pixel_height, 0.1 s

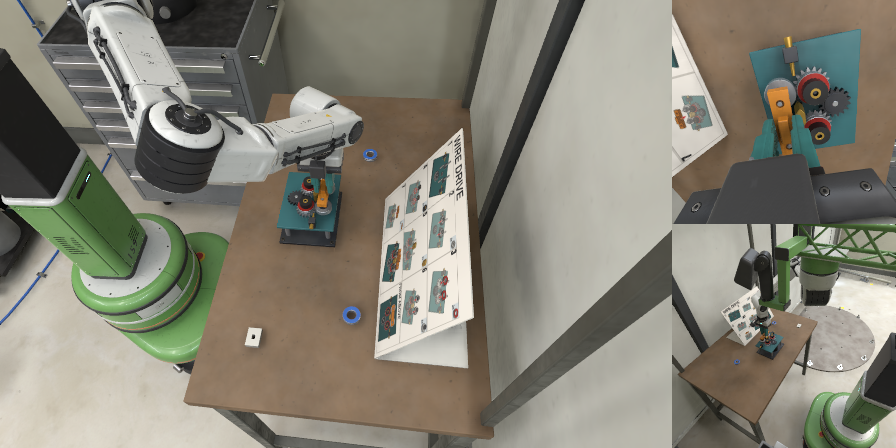R -73 797 646, 0 100 0, -99 0 12, 20. Base. Camera 935, -5 83 56, 100 6 0

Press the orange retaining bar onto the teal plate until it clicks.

R322180155500500500540 B500500500
